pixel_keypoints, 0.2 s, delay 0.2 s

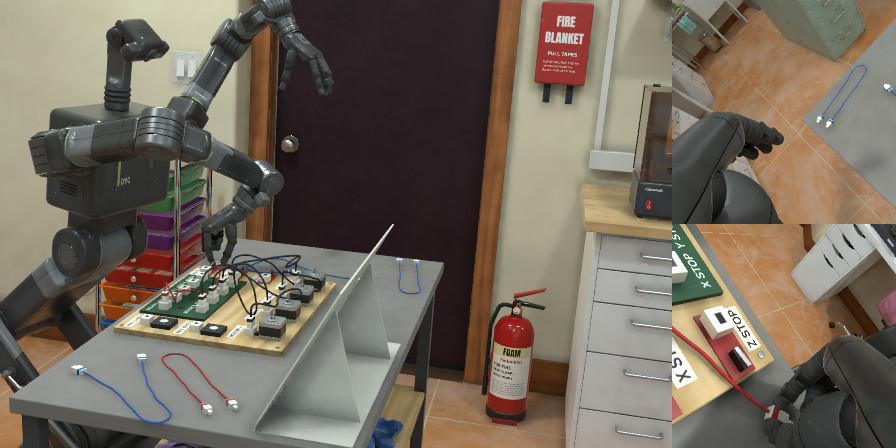R -277 86 2105, -6 96 26, -97 0 -24, 0, tips 15 36 124, 16 59 126, 6 44 72, -10 40 64, -21 39 57. L -84 -345 2272, -5 97 25, -88 -16 45, 96, tips 15 12 123, 21 -106 124, 4 -106 125, -13 -107 122, -28 -104 102. Base. Camera 1498, 5 -97 -25

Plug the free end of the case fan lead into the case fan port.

R385453495386528494380528496t501509498i502490497m500500497r500500497l500501497 L468224500 B500500500
